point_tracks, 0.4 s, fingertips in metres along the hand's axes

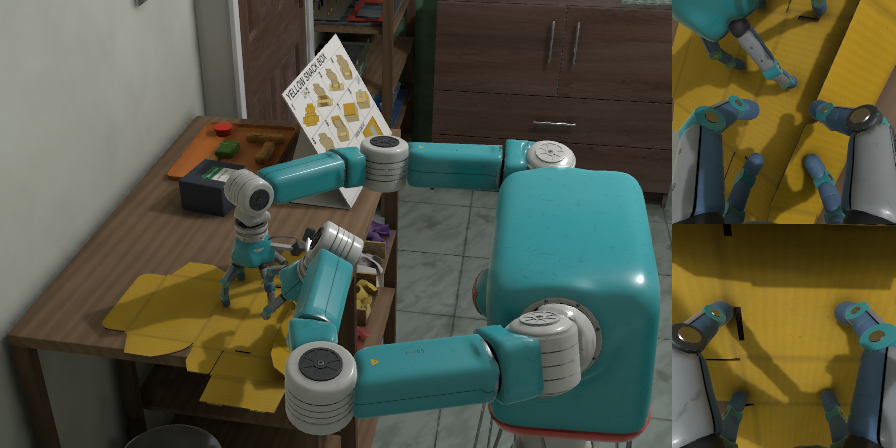R -153 128 1644, 1 86 51, -85 28 -45, 110, tips 0 -62 123, 61 0 123, 0 62 123, -63 0 123. L -94 142 1521, -44 48 76, 66 -40 64, 60, tips 0 37 123, 37 0 123, 0 -37 123, -37 0 121. Base. Camera 953, -2 -86 -51
0: (251.2, 236.3, 1.583)
1: (284.8, 279.5, 1.673)
2: (224.1, 300.8, 1.614)
3 thumb: (0.000, -0.062, 0.123)
4 index: (0.061, 0.000, 0.123)
5 middle: (0.000, 0.062, 0.123)
6 ring: (-0.063, 0.000, 0.123)
10: (309.9, 273.8, 1.430)
11: (297.3, 293.4, 1.547)
12: (265.4, 314.0, 1.496)
13 thumb: (0.000, 0.037, 0.123)
14 index: (0.037, 0.000, 0.123)
15 middle: (0.000, -0.037, 0.123)
16 ring: (-0.037, 0.000, 0.121)
base: (0.000, 0.000, 0.000)

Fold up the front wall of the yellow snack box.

0: (252.0, 242.9, 1.590)
1: (285.3, 285.1, 1.681)
2: (225.3, 307.0, 1.621)
3 thumb: (0.000, -0.063, 0.123)
4 index: (0.060, 0.000, 0.125)
6 ring: (-0.060, 0.000, 0.124)
10: (309.0, 269.6, 1.415)
11: (295.8, 289.6, 1.532)
12: (263.7, 310.1, 1.480)
13 thumb: (0.000, 0.036, 0.123)
14 index: (0.037, 0.000, 0.124)
15 middle: (0.000, -0.037, 0.124)
16 ring: (-0.027, 0.000, 0.122)
